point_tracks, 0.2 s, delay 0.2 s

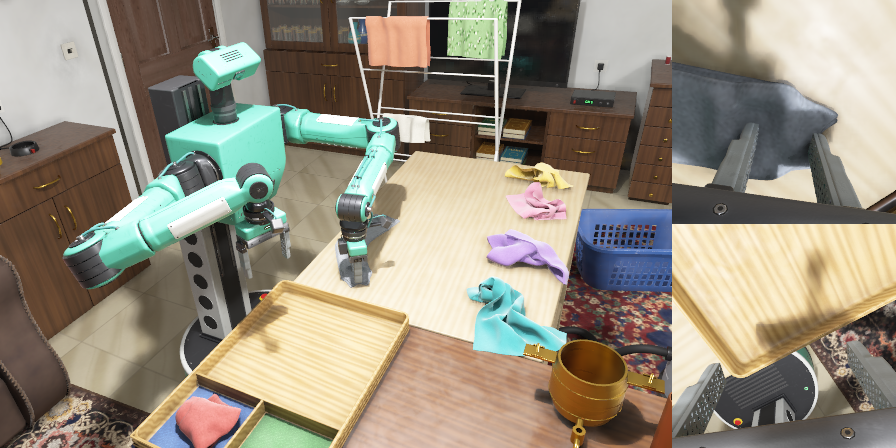R -161 90 1241, 7 86 51, -74 39 -56, 100. L 58 138 1478, 7 86 50, 14 49 -86, 42. Base. Camera 1668, -7 -86 -51
0: (259.3, 217.2, 1.180)
1: (286.5, 250.8, 1.274)
2: (245.2, 272.6, 1.208)
10: (353.6, 235.7, 1.418)
11: (357.6, 278.6, 1.451)
12: (353.8, 266.0, 1.505)
base: (0.000, 0.000, 0.000)

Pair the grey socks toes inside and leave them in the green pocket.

0: (259.3, 217.3, 1.180)
1: (286.5, 250.8, 1.274)
2: (245.1, 272.6, 1.208)
10: (353.6, 237.8, 1.421)
11: (357.7, 280.6, 1.455)
12: (353.8, 267.9, 1.508)
